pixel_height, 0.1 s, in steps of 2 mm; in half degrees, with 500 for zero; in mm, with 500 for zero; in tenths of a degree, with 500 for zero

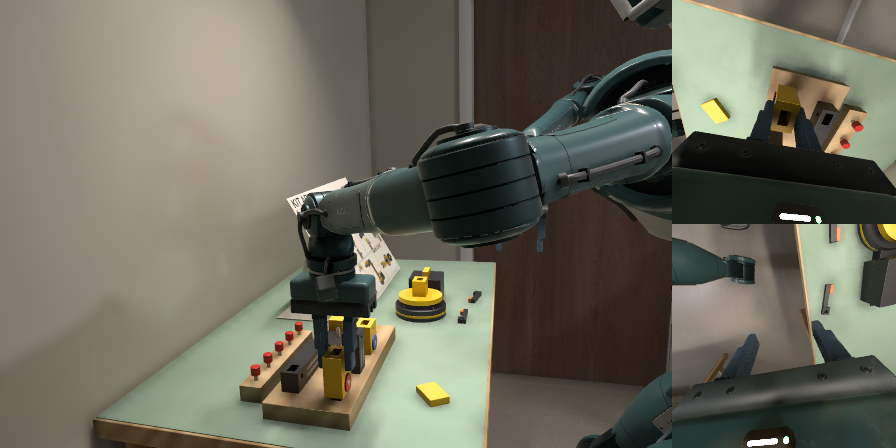R 389 274 1102, 0 100 0, -95 0 31, 74. L -15 321 679, 0 100 0, -95 0 30, 28. Base. Camera 1164, -1 18 98, 100 5 0

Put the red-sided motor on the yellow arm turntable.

R518244445 L335342433500500500472 B500500500
